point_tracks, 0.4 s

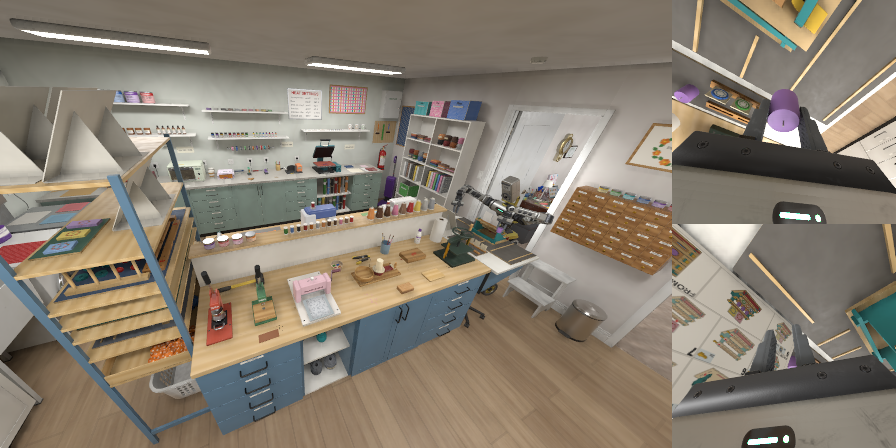R 1296 -131 2434, -12 96 25, 99 13 -5, 24. L 1520 49 2075, -16 90 41, 68 40 -62, 38. Base. Camera 1199, 5 -87 -49
0: (457.0, 200.0, 2.403)
1: (452.2, 210.7, 2.435)
2: (456.3, 211.2, 2.433)
10: (505.1, 216.5, 2.026)
11: (502.7, 229.6, 2.057)
12: (495.5, 227.0, 2.093)
base: (0.000, 0.000, 0.000)

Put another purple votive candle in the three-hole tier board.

0: (457.1, 200.0, 2.403)
1: (452.2, 210.6, 2.435)
2: (456.3, 211.2, 2.433)
10: (513.7, 212.8, 2.053)
11: (509.1, 225.0, 2.096)
12: (506.6, 224.2, 2.107)
